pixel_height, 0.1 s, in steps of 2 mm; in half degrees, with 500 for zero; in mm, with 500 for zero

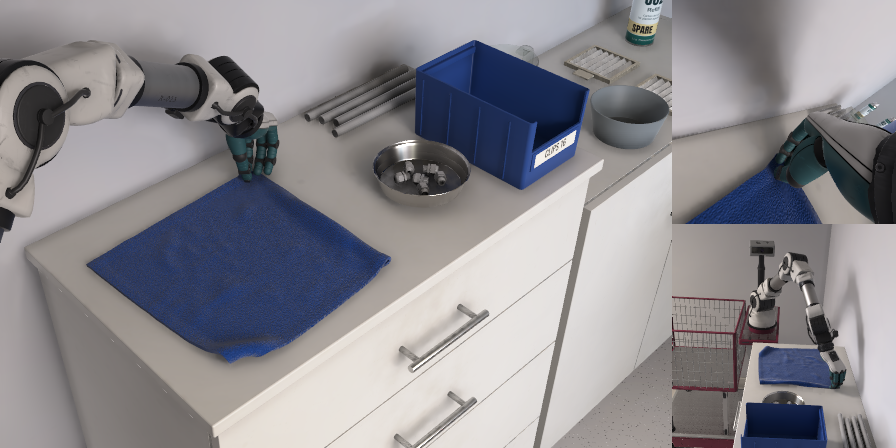R -140 816 1169, -1 100 -1, 24 1 97, 5, tips 15 37 124, 21 57 125, 4 56 125, -13 57 122. Camera 1783, 0 62 78, 100 0 0

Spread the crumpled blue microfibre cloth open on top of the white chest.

R260161483501517499501t500500500i501502500m500502501
